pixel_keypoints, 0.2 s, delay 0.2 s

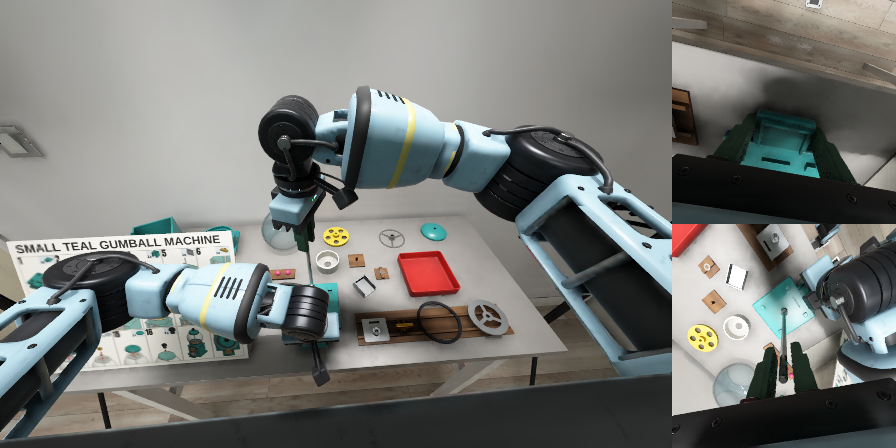R -57 32 431, 0 74 67, -32 64 -70, 18. L -52 274 535, -1 62 79, -100 4 -5, 64. Base. Camera 577, 0 -74 -67

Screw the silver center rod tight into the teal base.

R463444499472518486467528514 L474650500463671501492668499
